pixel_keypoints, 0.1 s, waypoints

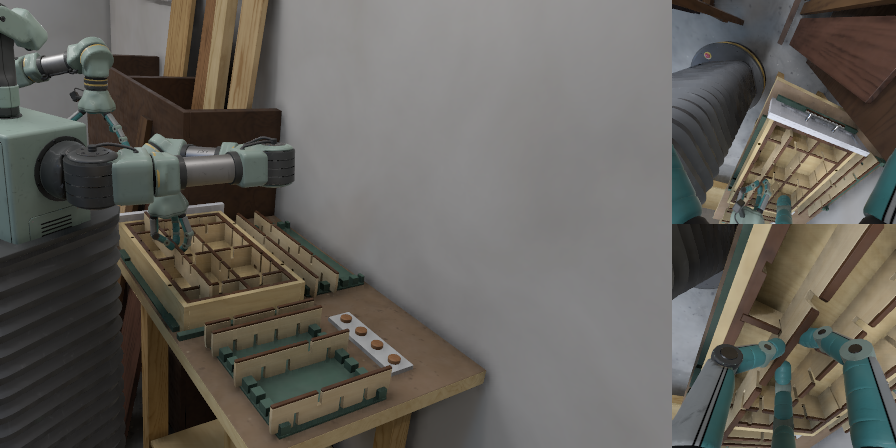R -402 51 1437, 1 89 45, 83 -26 49, 21, tips 0 -7 144, 22 11 147, -22 11 147. L -660 -225 1608, -10 93 36, 0 -37 93, 142, tips 0 109 127, 95 -55 129, -95 -55 129. Base. Camera 715, 11 -92 -37

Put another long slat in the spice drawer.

R331470503334538506344533500t500513493i498490497m501490497 L262314500274369500253389501t500500500i501499499m499499499 B500500500
